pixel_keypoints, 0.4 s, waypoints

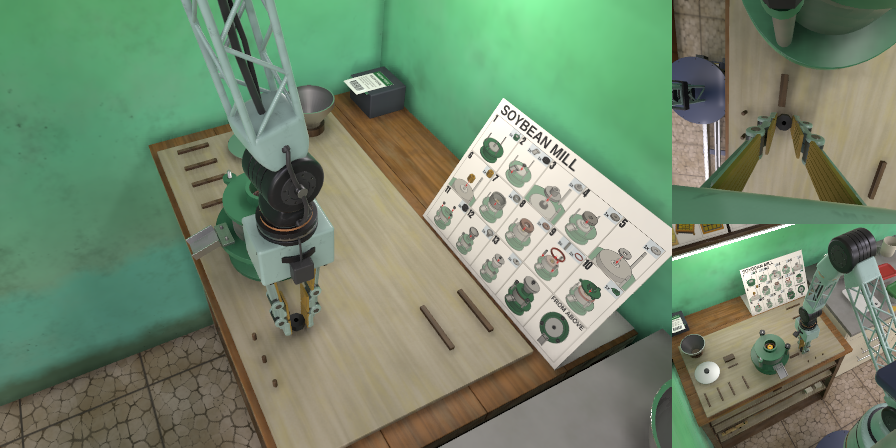R -71 166 943, 0 70 71, 91 -30 30, 29. Base. Camera 835, 0 -70 -72

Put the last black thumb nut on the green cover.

R436461420434548426450531430 B500500500
